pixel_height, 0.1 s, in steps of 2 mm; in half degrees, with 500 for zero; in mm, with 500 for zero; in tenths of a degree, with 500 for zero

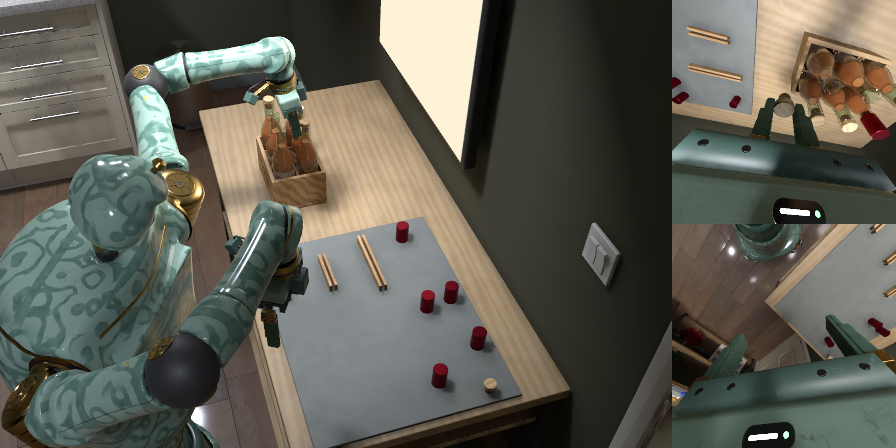R -103 980 794, 0 100 0, 23 0 97, 110. L -112 1044 1424, 17 98 4, -28 1 96, 27. Base. Camera 2161, -1 69 72, 100 1 0

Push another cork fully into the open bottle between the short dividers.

R283313590 L285111563501500500473 B500500500
